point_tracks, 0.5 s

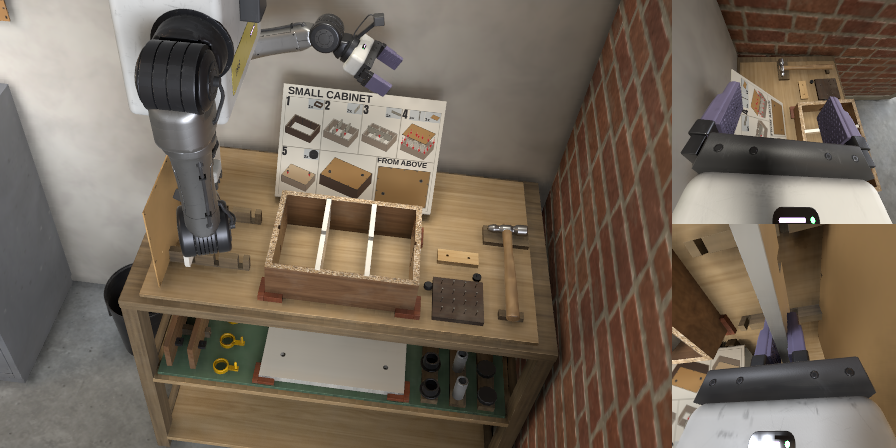R -325 -69 1758, -5 69 73, -99 -12 4, 12. L 125 -349 1691, 84 51 19, -30 72 -62, 94. Base. Camera 1416, 5 -69 -73
0: (197.0, 157.6, 1.671)
1: (207.6, 195.4, 1.757)
2: (194.7, 193.9, 1.759)
10: (345.4, 45.2, 1.668)
11: (382.0, 88.7, 1.655)
12: (394.5, 59.6, 1.726)
base: (0.000, 0.000, 0.000)

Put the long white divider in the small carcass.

0: (227.9, 146.5, 1.618)
1: (236.2, 186.0, 1.705)
2: (225.4, 184.6, 1.706)
10: (345.5, 45.3, 1.668)
11: (382.0, 88.7, 1.655)
12: (394.5, 59.7, 1.726)
